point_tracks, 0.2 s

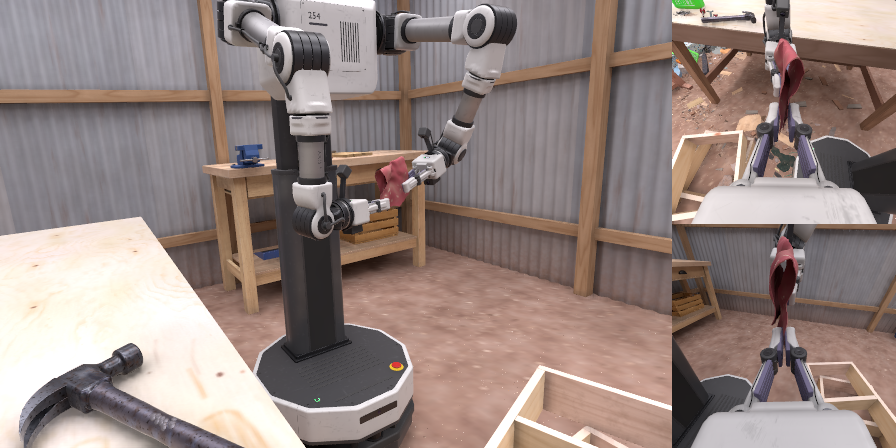R 111 -47 969, 72 -19 66, 68 3 -73, 2. L 173 -97 1021, -69 51 -51, -65 -13 75, 10. Camera 1035, -6 -97 -22
0: (346.0, 212.0, 0.889)
1: (377.9, 203.4, 0.977)
2: (384.7, 203.4, 0.961)
10: (430.2, 163.9, 1.082)
11: (398.6, 184.3, 1.032)
12: (407.9, 185.0, 1.010)

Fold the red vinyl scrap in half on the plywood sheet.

0: (345.6, 212.2, 0.889)
1: (377.7, 203.5, 0.976)
2: (384.2, 203.5, 0.961)
10: (431.2, 163.7, 1.085)
11: (398.8, 184.0, 1.038)
12: (410.2, 184.8, 1.010)
